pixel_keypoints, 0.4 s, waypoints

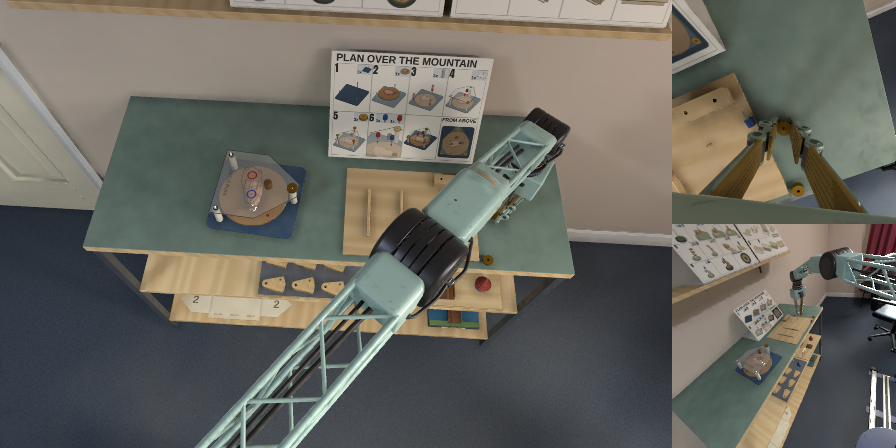R 431 -35 1344, -1 46 89, 84 49 -24, 25. Base. Camera 2021, 1 -46 -89

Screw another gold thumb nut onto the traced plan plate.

R658430479638462479651470482 B500501500
